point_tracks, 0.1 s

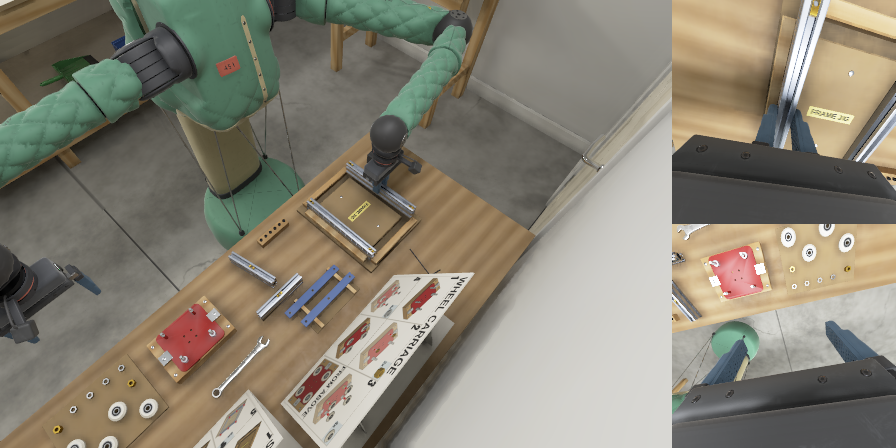R -492 158 703, -2 49 87, -67 64 -37, 110. L 124 -108 1103, 0 51 86, -68 63 -37, 20. Base. Camera 974, 2 -49 -87
0: (15.9, 287.6, 0.599)
1: (94.8, 285.6, 0.727)
2: (27.2, 337.7, 0.679)
10: (383.6, 157.2, 1.000)
11: (374.5, 189.1, 1.096)
12: (383.4, 180.7, 1.111)
base: (0.000, 0.000, 0.000)

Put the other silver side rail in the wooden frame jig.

0: (16.0, 287.6, 0.599)
1: (94.9, 285.8, 0.727)
2: (27.3, 337.8, 0.679)
10: (382.7, 158.2, 1.005)
11: (374.8, 189.1, 1.102)
12: (382.0, 182.4, 1.114)
